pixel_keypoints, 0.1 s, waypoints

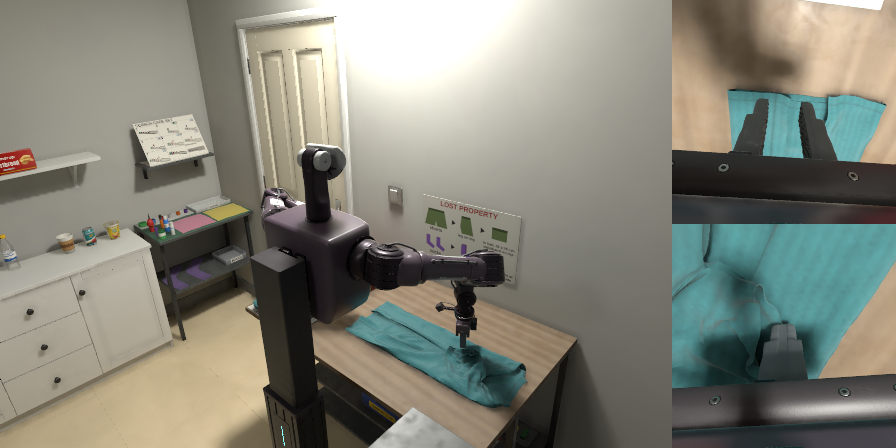R 466 440 1612, 8 92 39, 32 -40 86, 0. L 56 260 1827, 10 93 35, 72 -31 63, 27. Base. Camera 1100, -7 -92 -39

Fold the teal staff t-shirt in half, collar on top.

R624616497624659499624653499 L510553499516588500508595499 B500500500
